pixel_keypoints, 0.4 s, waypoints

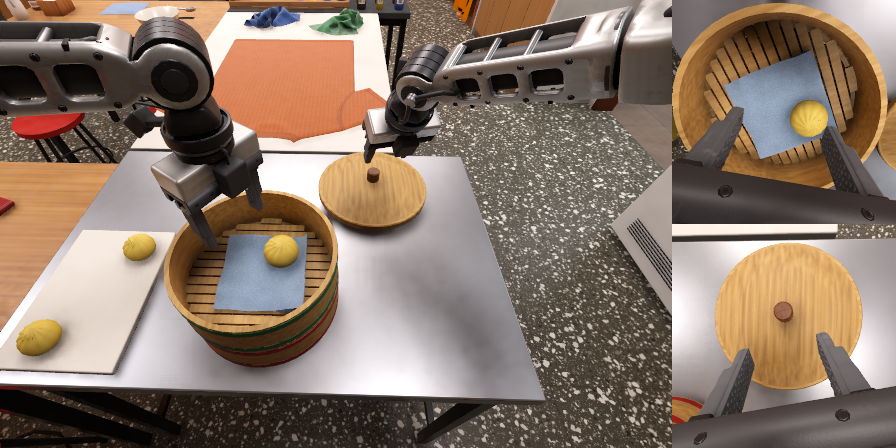R 95 -134 612, -9 24 97, 98 -17 13, 60. L -142 -6 444, 1 64 77, 59 -62 52, 74. Base. Head 2 50. Camera 1323, 0 -64 -77

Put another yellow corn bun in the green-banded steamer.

R567341500 L204431409303503430231573426 B500500500
